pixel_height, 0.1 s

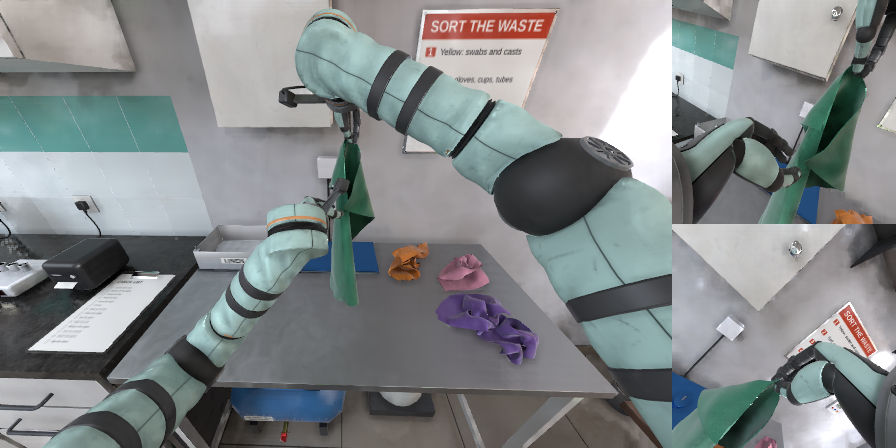R 30 81 503, 12 92 37, 30 -39 87, 0, tips 12 41 102, 19 46 105, 4 42 103. L -3 216 434, 63 42 65, 70 4 -71, 16, tips 13 -26 104, 18 -54 105, 3 -55 105. Base. Head 2 27. Camera 598, 0 50 87, 100 0 0

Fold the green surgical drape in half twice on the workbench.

R349139517t502509496i498490496m500500500 L342208381502495499496t500499500i500502500m500501500 B500500500
